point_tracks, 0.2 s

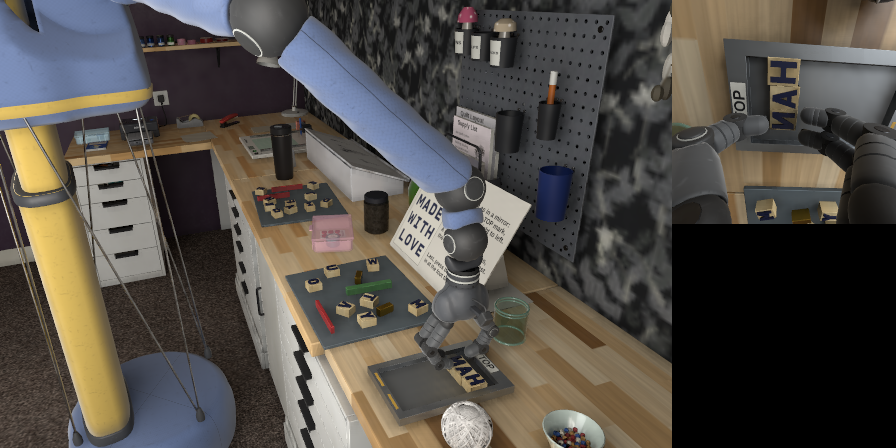R 241 269 1045, 3 91 41, -95 16 -28, 36, tips 0 -30 159, 15 28 160, -15 29 161. Base. Camera 1460, -4 -91 -41
0: (459.5, 306.8, 0.996)
1: (468.1, 354.5, 1.053)
2: (443.3, 361.1, 1.038)
3: (0.000, -0.030, 0.159)
4: (0.015, 0.028, 0.160)
5: (-0.015, 0.029, 0.161)
base: (0.000, 0.000, 0.000)

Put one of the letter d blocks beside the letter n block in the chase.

0: (456.6, 293.3, 0.998)
1: (465.2, 341.7, 1.055)
2: (440.4, 348.0, 1.039)
5: (-0.015, 0.029, 0.160)
